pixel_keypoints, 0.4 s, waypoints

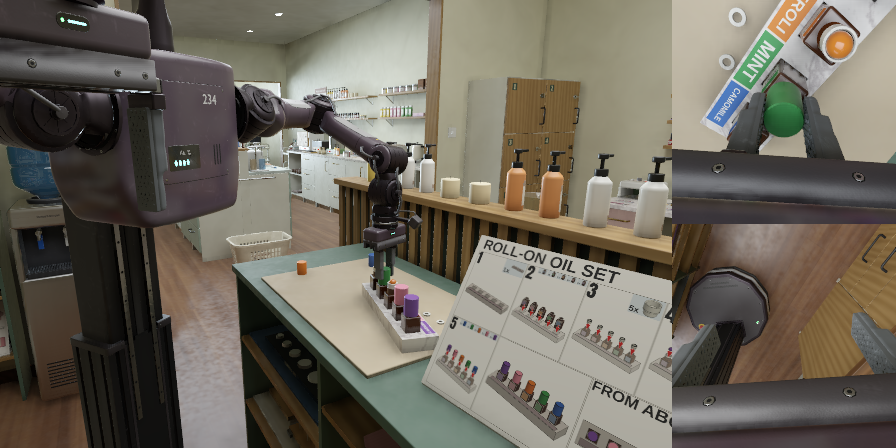R -165 -9 272, 1 97 23, -43 21 -88, 110. L 123 123 1098, 2 97 23, -72 17 -67, 30. Base. Camera 478, -1 -97 -23

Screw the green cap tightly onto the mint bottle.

R207167501320454501127512501 L548502500540570515555570485 B500500500
